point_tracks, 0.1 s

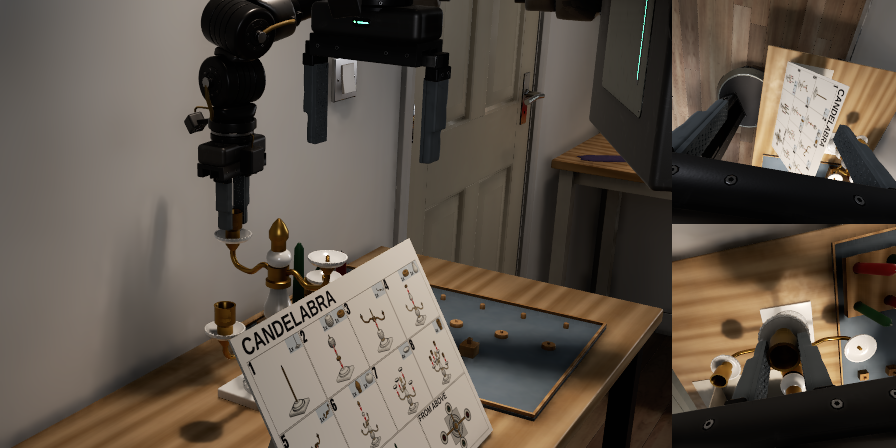R -154 -9 1454, -3 95 31, 48 -26 84, 29. L 33 -78 890, -3 95 30, -83 -19 52, 110. Camera 1507, 3 -95 -31
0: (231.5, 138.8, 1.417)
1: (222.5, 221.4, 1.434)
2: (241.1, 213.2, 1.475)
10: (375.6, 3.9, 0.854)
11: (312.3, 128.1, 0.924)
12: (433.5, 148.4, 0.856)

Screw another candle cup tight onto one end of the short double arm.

0: (231.2, 139.5, 1.418)
1: (220.3, 219.8, 1.445)
2: (243.2, 216.3, 1.464)
10: (375.7, 5.4, 0.854)
11: (312.3, 129.4, 0.925)
12: (433.5, 149.9, 0.857)
